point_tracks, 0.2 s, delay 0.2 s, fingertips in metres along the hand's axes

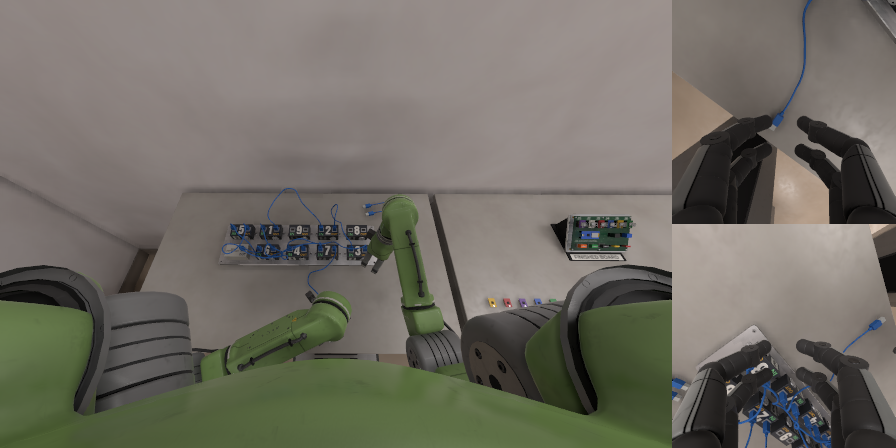R 124 118 732, -10 57 82, -54 66 -52, 27, tips 18 -21 146, 18 22 146, -18 21 147, -18 -22 146. L -19 301 669, -2 47 88, 78 -55 31, 27, tips 18 22 147, 18 -21 147, -18 -22 147, -18 21 147. Base. Head 0 60. Camera 839, 0 -50 -87
0: (383.0, 240.7, 0.634)
1: (376.1, 254.0, 0.744)
2: (369.6, 264.7, 0.719)
3 thumb: (0.018, -0.021, 0.146)
4 index: (0.018, 0.022, 0.146)
5 middle: (-0.018, 0.021, 0.147)
6 ring: (-0.018, -0.022, 0.146)
10: (328.4, 320.3, 0.563)
11: (334.8, 318.4, 0.676)
12: (322.5, 329.1, 0.662)
13 thumb: (0.018, 0.022, 0.147)
14 index: (0.018, -0.021, 0.147)
15 middle: (-0.018, -0.022, 0.147)
16 ring: (-0.018, 0.021, 0.147)
base: (0.000, 0.000, 0.000)
head: (-0.001, 1.052)

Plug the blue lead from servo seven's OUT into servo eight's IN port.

0: (383.0, 240.7, 0.634)
1: (376.1, 254.0, 0.744)
2: (369.6, 264.6, 0.720)
5 middle: (-0.018, 0.022, 0.147)
6 ring: (-0.018, -0.021, 0.146)
10: (328.6, 335.8, 0.579)
11: (337.1, 336.5, 0.686)
12: (322.0, 340.1, 0.681)
15 middle: (-0.018, -0.021, 0.147)
head: (-0.003, 1.053)
